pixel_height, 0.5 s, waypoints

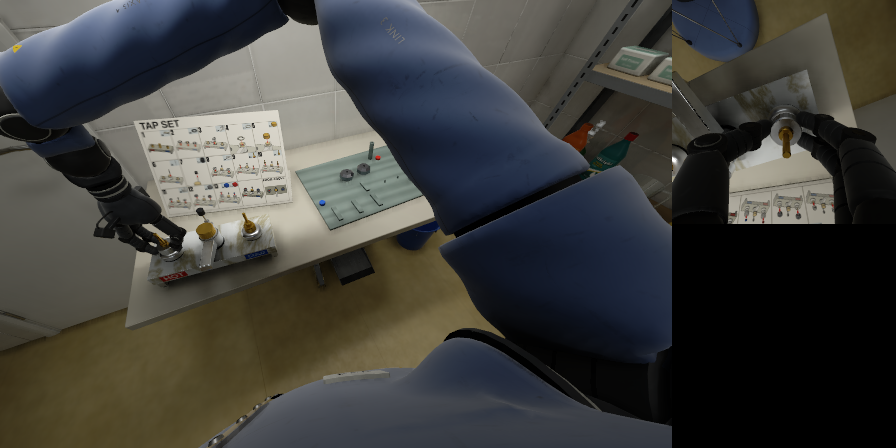R -437 487 340, -1 100 -1, -100 -1 7, 30, tips 0 -27 176, 15 25 178, -15 28 178. Base. Camera 590, 0 77 64, 100 0 0

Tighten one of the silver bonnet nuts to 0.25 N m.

R164244103500499500509t500495500i500505501m500505501 B500500500
